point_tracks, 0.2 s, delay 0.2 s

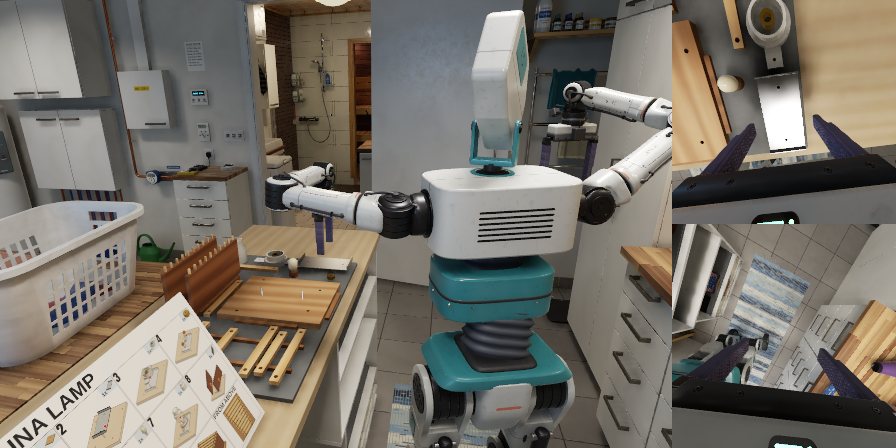R 719 -145 1344, 3 94 33, 100 -6 7, 128. L -37 72 1482, 3 95 33, 24 -32 92, 106. Base. Camera 647, -3 -94 -33
0: (569.3, 138.4, 1.305)
1: (541.1, 178.1, 1.339)
2: (586.0, 175.7, 1.350)
10: (322.9, 210.6, 1.443)
11: (328.8, 237.2, 1.539)
12: (319.4, 250.6, 1.424)
base: (0.000, 0.000, 0.000)

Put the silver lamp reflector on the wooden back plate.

10: (322.3, 217.4, 1.449)
11: (328.4, 243.5, 1.546)
12: (318.8, 257.3, 1.430)
